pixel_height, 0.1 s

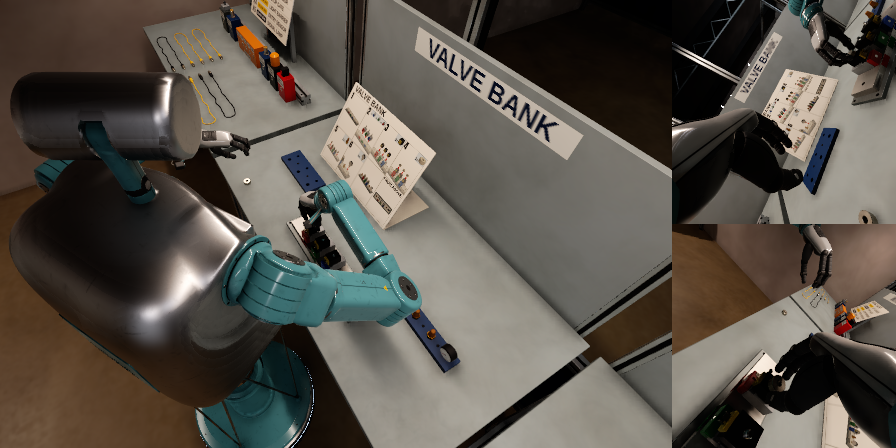R -67 867 680, 1 100 0, -56 1 83, 29, tips 15 25 124, 24 69 125, 6 68 126. L -307 804 903, 41 84 35, -90 44 0, 35, tips 15 -22 124, 24 -71 125, 7 -72 126. Base. Camera 977, 0 79 61, 100 0 0

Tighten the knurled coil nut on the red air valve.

R312219110499449501490t500505500i500495500m500496500 L238152173t500500500i500500500 B500500500
